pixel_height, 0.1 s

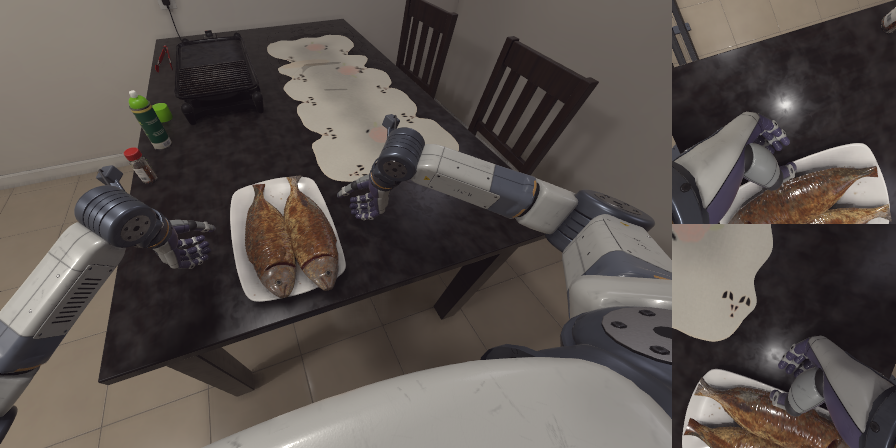R 32 495 472, -77 60 21, 64 74 20, 34, tips 15 22 124, 21 71 125, 4 71 125, -13 72 122, -27 74 109. L -292 494 359, 50 62 61, 64 -73 22, 28, tips 15 -28 124, 21 -71 125, 3 -70 125, -13 -70 122, -28 -71 109. Camera 575, 0 79 62, 100 0 0

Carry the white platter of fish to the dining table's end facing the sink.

R352190101500500500535t500482500i500518500m500518500r501514500l500515500 L196229103500500500539t500523501i500482500m501482500r501485500l500480499
